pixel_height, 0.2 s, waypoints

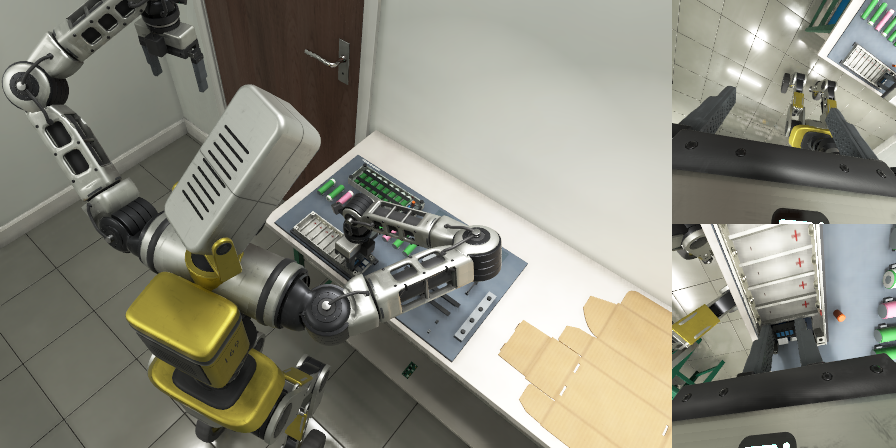R 67 1039 655, 0 100 0, 67 0 74, 27. L -324 628 854, 0 100 0, 90 0 -44, 110. Base. Camera 1076, 1 80 60, 100 -2 0

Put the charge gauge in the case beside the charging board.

R355260035500500500514 L179076448 B500500500
